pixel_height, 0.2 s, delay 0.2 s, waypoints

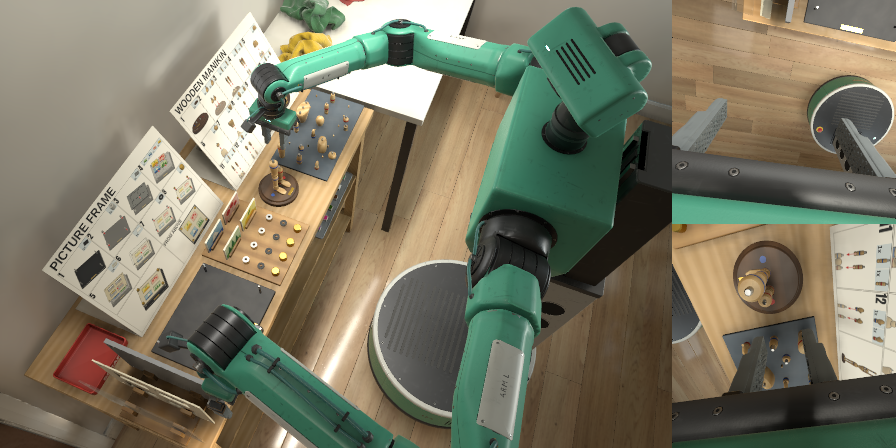R -117 1087 881, 0 100 -1, -91 1 41, 36. L -123 886 212, 0 100 0, 36 0 93, 110. Base. Camera 1252, 3 86 50, 100 -4 0

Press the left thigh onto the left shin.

R279136107501499501500 L241377366500500500500 B500500500
